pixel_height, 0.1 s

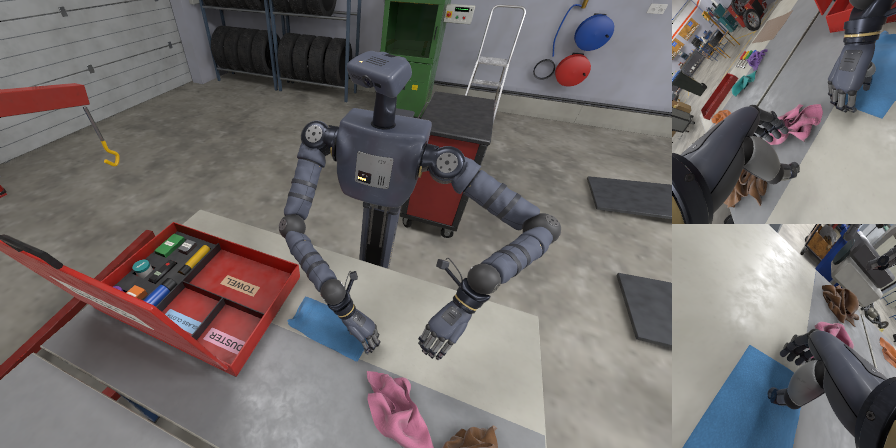R 91 954 508, -2 100 2, 87 3 -48, 54, tips 15 12 124, 21 82 126, 4 82 126, -13 82 122, -28 84 109. L 269 799 420, -1 100 -1, 79 1 61, 50, tips 15 -15 125, 21 -79 126, 4 -79 126, -13 -80 122, -28 -82 110. Base. Camera 982, 1 67 74, 100 -1 0

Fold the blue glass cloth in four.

R361337023500500500501t500501500i500500500m500500500r500500500l500500499 L432338183500500500501t500500500i500500500m500501500r500500500l500500500 B500500500
